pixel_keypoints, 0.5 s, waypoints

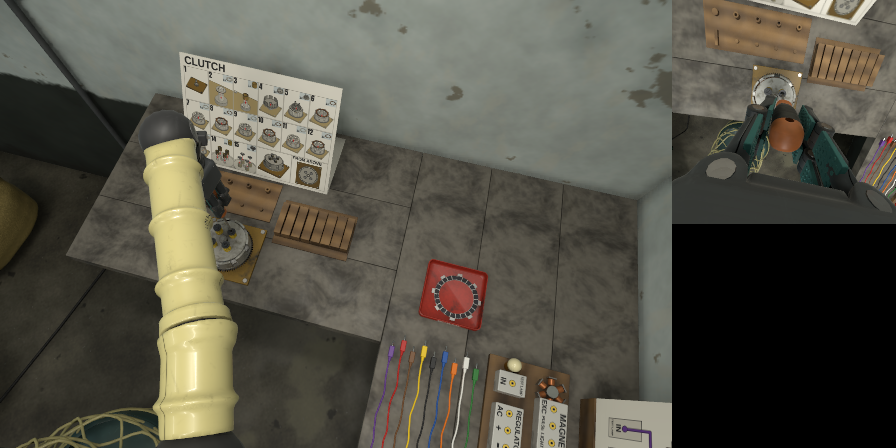R -257 -48 900, 4 38 92, 92 35 -18, 31. Base. Camera 1071, 0 -40 -91

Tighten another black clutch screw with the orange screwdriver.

R358418508376458504377470505 B500500500
